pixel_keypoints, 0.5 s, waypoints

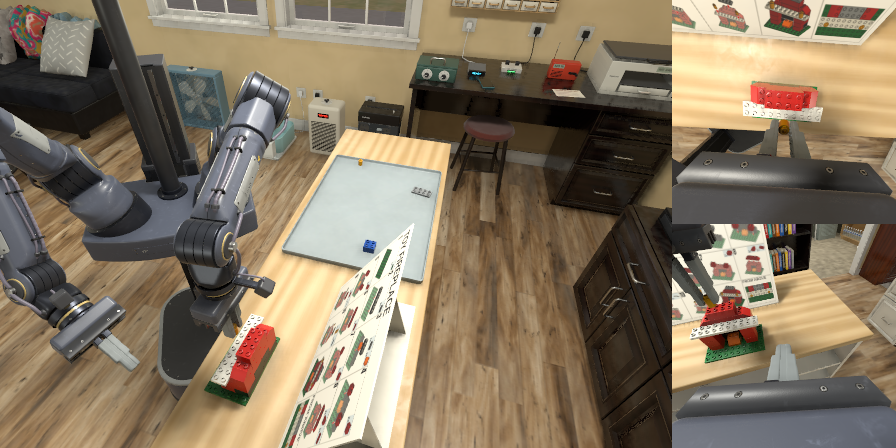R -372 253 676, 74 67 4, -49 58 -66, 0. L -196 195 709, 0 74 67, -33 63 -70, 15. Base. Camera 765, 0 -75 -66

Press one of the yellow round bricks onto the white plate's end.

R245641500301698503289715497 L366648486378709493384695479 B500500500
